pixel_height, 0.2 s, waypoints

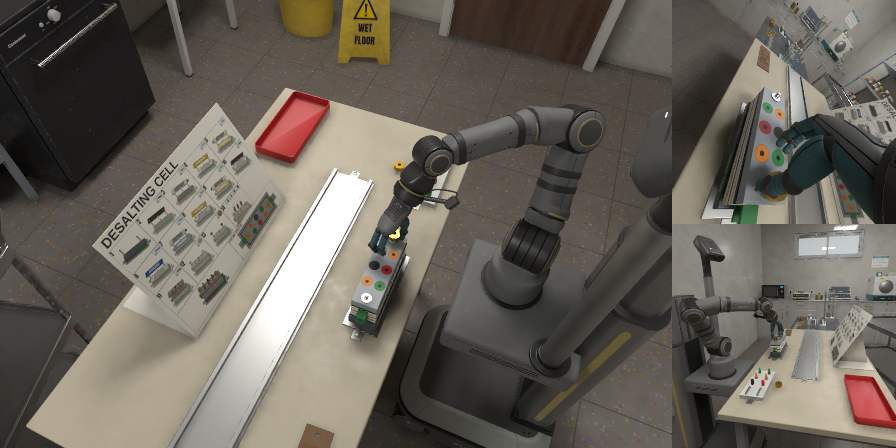R 110 917 626, 1 100 0, -78 1 -63, 45, tips 15 5 105, 20 63 105, 5 63 105. Base. Camera 1033, 0 80 60, 100 0 0

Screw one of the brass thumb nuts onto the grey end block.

R382244115499493501489t500512500i500500500m500500500 B500499500
